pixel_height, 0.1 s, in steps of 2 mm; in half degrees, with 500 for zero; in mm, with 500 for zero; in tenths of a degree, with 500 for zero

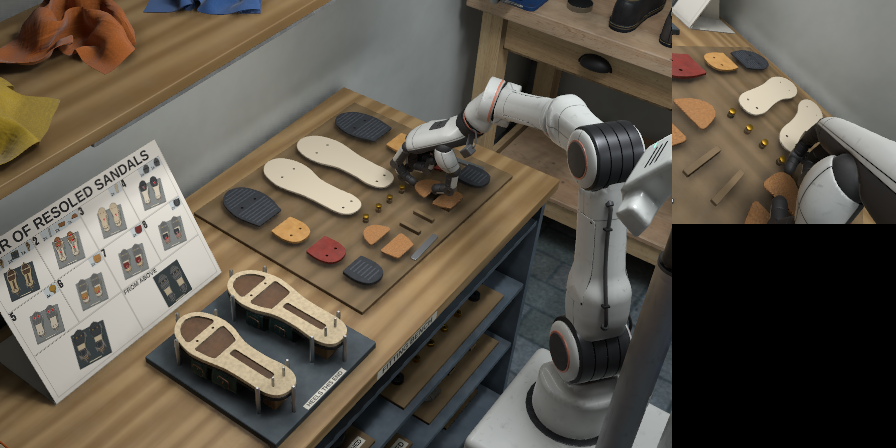R 216 1280 1597, 1 100 0, -88 1 48, 20, tips 24 37 155, 24 95 157, 9 61 99, -14 57 89, -30 57 79. Base. Camera 2130, 1 66 76, 100 -2 0

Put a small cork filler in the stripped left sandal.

R413188432500500500485t501508497i501492497m500500496r500501496l501501497 B500500500
